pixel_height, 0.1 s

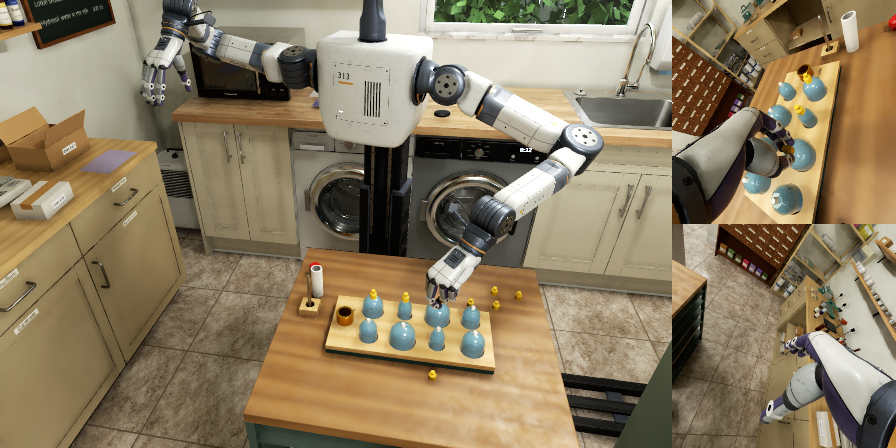R -427 385 1196, 0 100 0, -42 0 -91, 96, tips 15 -12 123, 21 106 124, 4 106 125, -13 107 122, -28 104 102. L 220 734 789, 0 100 0, 86 0 51, 8, tips 14 -34 124, 25 -58 126, 6 -57 125, -10 -42 56, -22 -42 51. Base. Camera 818, -1 55 83, 100 2 0

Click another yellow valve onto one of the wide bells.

R172093433t500500500 L439299083500500500506t500504499i500496499m500496499r500500500l500500500 B500500500
